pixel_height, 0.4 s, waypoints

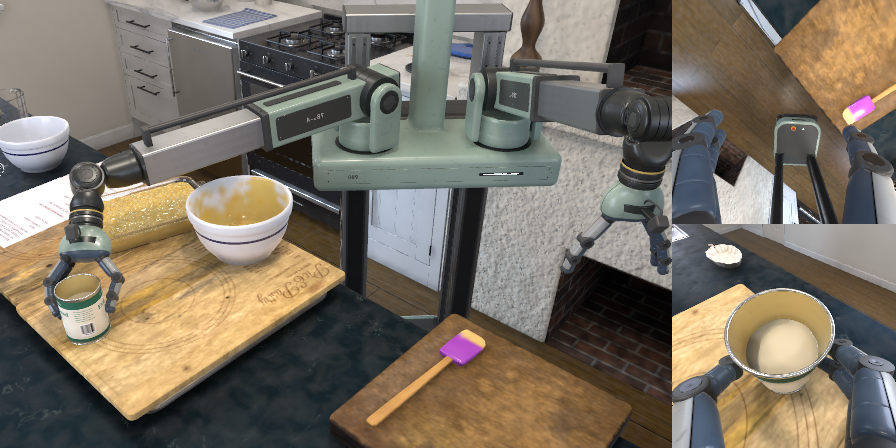R -446 709 870, 11 61 -78, -99 0 -14, 70, tips 0 -46 146, 12 42 147, -12 41 147. L 445 574 815, 0 100 0, -100 0 -5, 126, tips 0 75 145, 12 -74 147, -12 -74 147. Camera 805, 0 52 85, 100 0 0

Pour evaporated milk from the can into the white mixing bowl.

R082307094500499500483t500517498i500484497m500484498 L614263230
